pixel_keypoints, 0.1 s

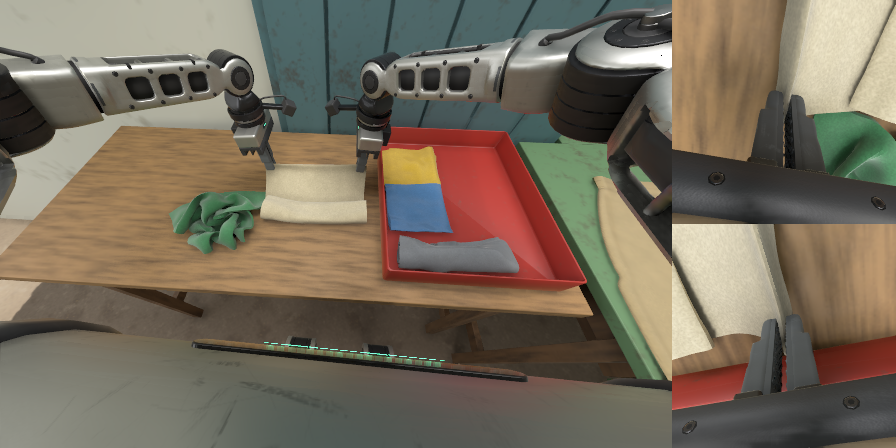R 62 -148 568, -9 52 85, 6 -85 52, 6. L -167 -154 570, 9 54 84, -6 84 -53, 4. Base. Head 5 58. Camera 1269, 0 -53 -85

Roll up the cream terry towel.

R538336448526412453526397461 L412328459432401470434395463 B500500500
